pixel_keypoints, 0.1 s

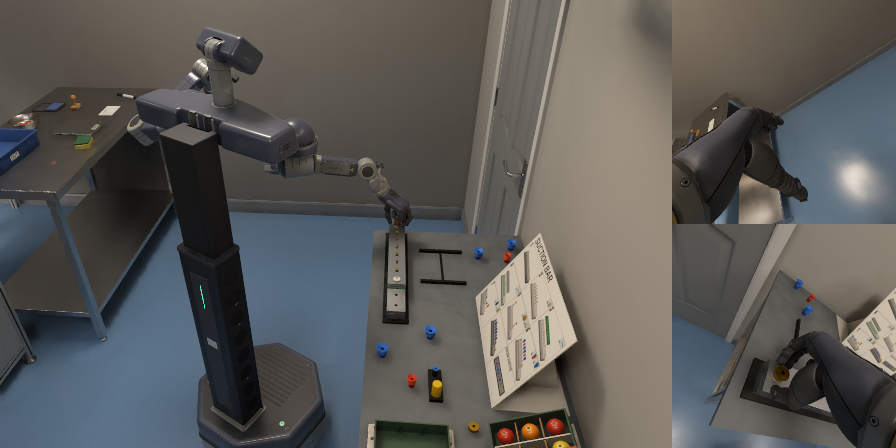R 220 -10 1946, 1 82 57, 97 14 -22, 33, tips 14 23 125, 24 71 126, 6 70 125, -10 41 65, -22 39 59. L -454 -445 2163, 2 83 56, 0 56 -83, 96, tips 15 12 123, 21 -106 124, 4 -106 125, -13 -107 122, -28 -104 102. Base. Camera 2023, -2 -83 -56

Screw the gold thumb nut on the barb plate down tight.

R561452500551495496569494504t500500500i500500500m500500500r500500500l500500500 L382290500384342500389325500 B500500500
